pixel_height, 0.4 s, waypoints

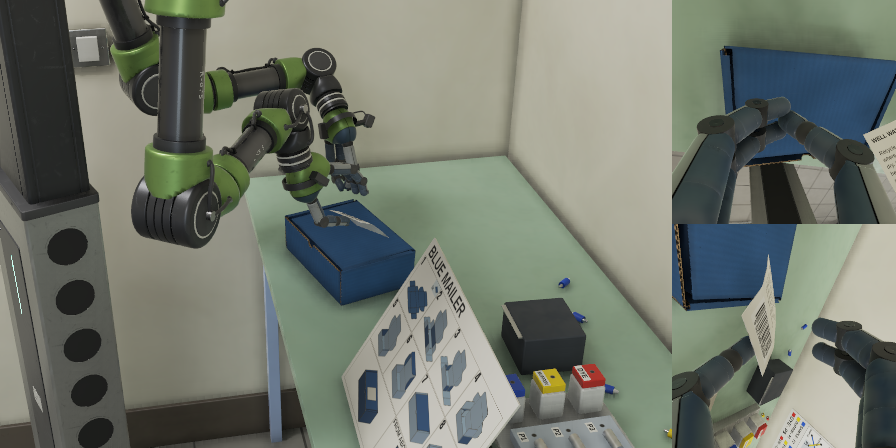R 26 837 1585, 66 67 34, 42 -71 56, 45, tips 0 -31 144, 12 31 146, -12 32 146. L 22 894 1787, 14 97 -20, 45 -24 -86, 0, tips 0 4 144, 12 -4 146, -12 -4 145. Base. Camera 1043, 0 48 87, 100 0 0

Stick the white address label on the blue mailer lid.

R348189201518530482499t500499500i500500500m500500500 L346181150496501498501t500478486i500518490m500518491
